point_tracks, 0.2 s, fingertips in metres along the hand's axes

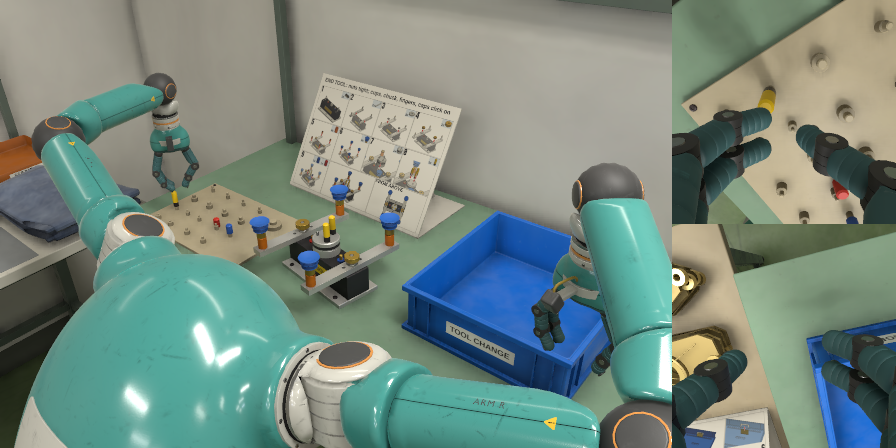R 317 167 835, 5 85 52, -61 -39 69, 51, tips 0 -34 145, 12 34 147, -12 34 147. L -383 -100 1533, 4 86 51, 97 -17 20, 16, tips 0 17 145, 12 -16 146, -12 -16 146. Camera 774, -4 -85 -52
0: (589.9, 275.5, 0.773)
1: (599.2, 363.5, 0.811)
2: (552.5, 335.5, 0.860)
3 thumb: (0.000, -0.034, 0.145)
4 index: (0.012, 0.034, 0.147)
5 middle: (-0.012, 0.034, 0.147)
10: (168.1, 135.7, 1.472)
11: (184.5, 180.6, 1.537)
12: (169.4, 182.9, 1.529)
13 thumb: (0.000, 0.017, 0.145)
14 index: (0.012, -0.016, 0.146)
15 middle: (-0.012, -0.016, 0.146)

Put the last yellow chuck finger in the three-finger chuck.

0: (590.1, 275.6, 0.773)
1: (599.5, 363.6, 0.811)
2: (552.7, 335.6, 0.860)
5 middle: (-0.012, 0.034, 0.146)
10: (164.6, 138.3, 1.483)
11: (181.1, 182.7, 1.548)
12: (166.0, 185.1, 1.540)
13 thumb: (0.000, 0.016, 0.145)
